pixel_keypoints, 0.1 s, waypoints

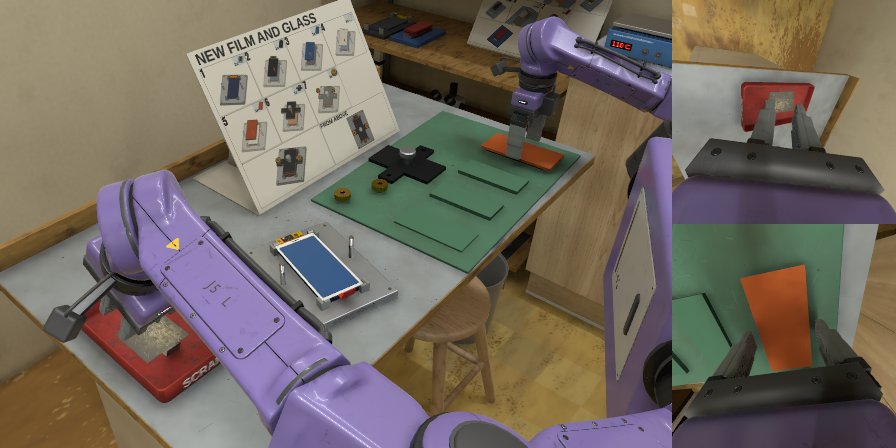R 381 -164 1260, 0 80 60, 62 -47 63, 83. L -238 102 697, -37 50 78, -65 -74 16, 26. Base. Camera 654, 0 -80 -59

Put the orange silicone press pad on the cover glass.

R696301504673398504696368503 L300562500275611500299657500 B500500500
